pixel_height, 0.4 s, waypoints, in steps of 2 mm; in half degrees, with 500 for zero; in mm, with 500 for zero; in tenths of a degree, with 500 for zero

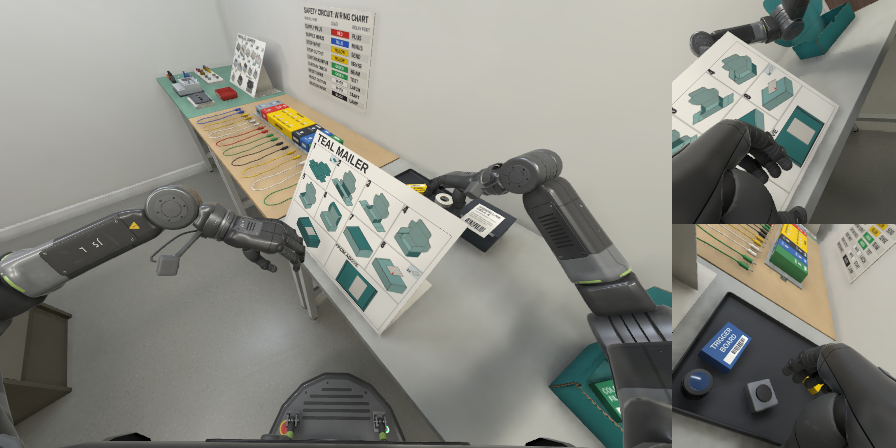R 285 428 445, -5 100 7, -44 -8 89, 90, tips 15 -6 125, 21 100 125, 4 99 126, -12 100 122, -27 96 106. L -111 416 251, 26 96 0, -96 26 1, 38, tips 15 -20 124, 21 -73 125, 4 -73 125, -12 -73 121, -28 -75 109. Base. Camera 1383, 0 75 67, 100 0 0

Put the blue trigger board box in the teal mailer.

R394201458485500509500t500500500i500500500m500500500r500500500l500503499 L283265483t500500500m500500500r500501500l500501500 B500500500
